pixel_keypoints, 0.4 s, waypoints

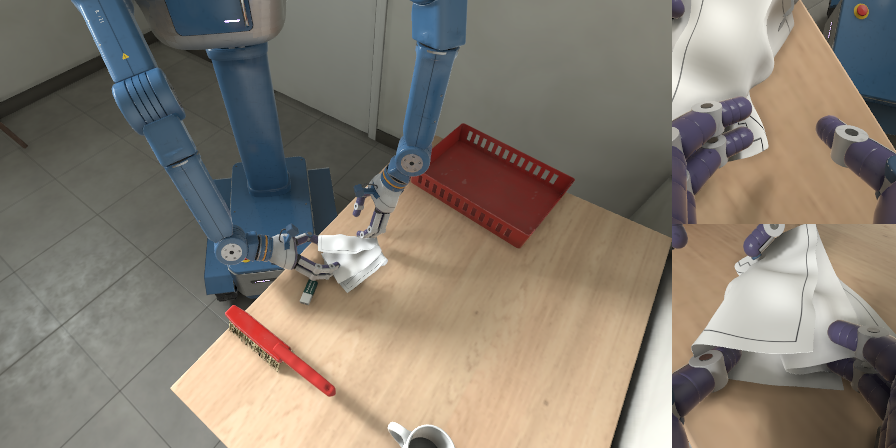R -16 77 922, 91 14 38, 19 69 -70, 59, tips 0 -39 145, 12 38 146, -12 38 146. L 62 -5 935, -41 59 70, -27 -81 52, 43, tips 0 31 145, 12 -30 146, -12 -29 146. Camera 799, -2 -61 -80

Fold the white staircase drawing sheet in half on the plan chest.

R445540505490529507495569501t500500500i500500500m500500500 L544454513516485512526520509t500500500i500500500m500500500
